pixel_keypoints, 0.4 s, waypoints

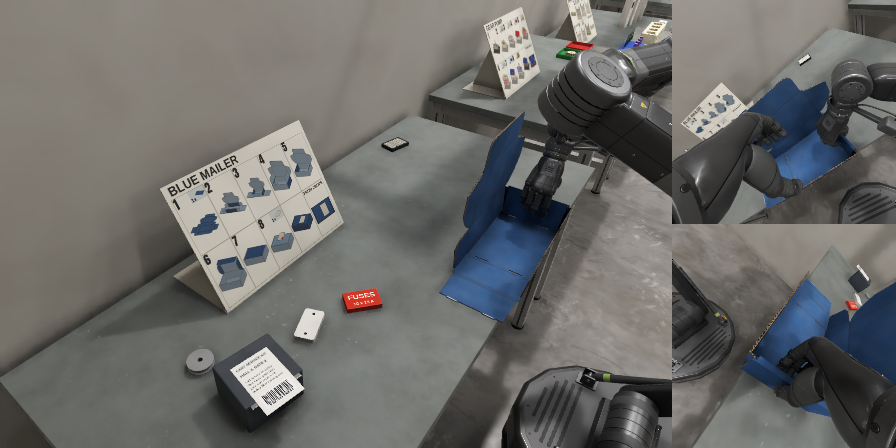R 557 -41 1264, 7 73 68, -57 59 -57, 16, tips 12 33 125, 23 64 128, 3 63 123, -13 61 121, -27 63 110. L 545 -181 1024, 3 82 57, 77 35 -54, 71, tips 15 -4 124, 21 -90 125, 4 -90 125, -12 -90 121, -28 -91 109. Base. Camera 1550, 1 -80 -60

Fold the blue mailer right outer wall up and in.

R714424501704473498702480504t504534485i499492497m501491497r500497499l500500500 L754341532765425526719410529t500501500i500499500m500499500r500499500l500498499 B500500500
